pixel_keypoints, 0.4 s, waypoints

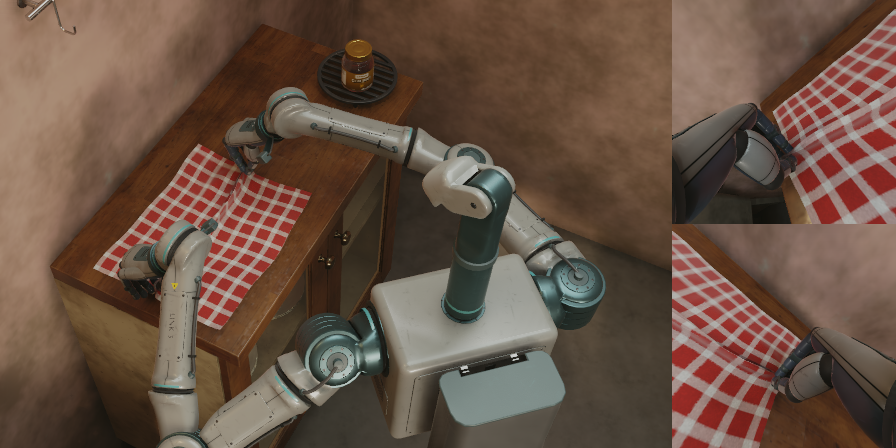R -186 -115 1892, -1 61 79, -89 -37 27, 0, tips 16 39 123, 18 48 118, 8 50 124, -12 47 120, -27 53 107. L -337 108 1717, -1 61 79, 89 37 -27, 0, tips 16 -33 120, 21 -46 118, 4 -43 121, -12 -48 119, -28 -50 106. Camera 2358, 1 -61 -79

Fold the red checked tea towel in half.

R404348495412412496403406496t502529484i502490495m498489495r500500500l500500500 L306523495t502481492i499511494m501504498r500500500l500500500
